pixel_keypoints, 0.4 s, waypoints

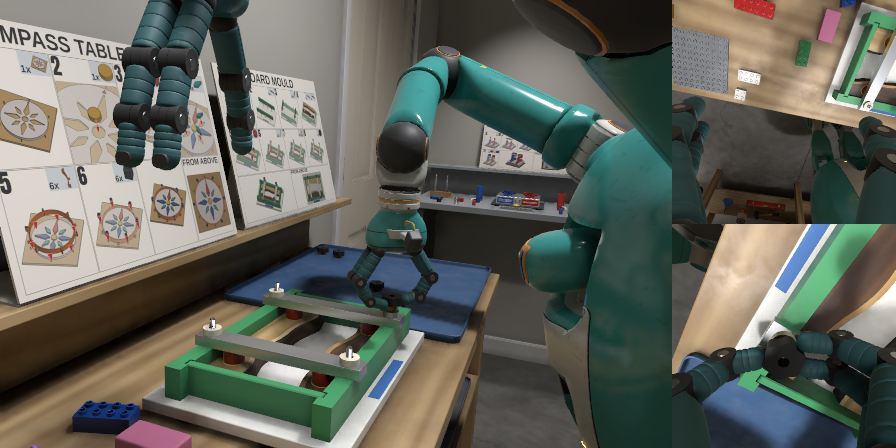R 81 123 809, -5 98 19, -97 0 -26, 23, tips 0 -22 129, 12 18 131, -12 17 130. L -94 -60 388, -5 98 19, 20 -18 96, 126, tips 0 75 145, 12 -74 147, -12 -74 147. Base. Camera 1218, 5 -98 -19

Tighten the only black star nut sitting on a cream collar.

R559504500570621501537623499t500497500i500505500m500506500 L368121500 B500500500
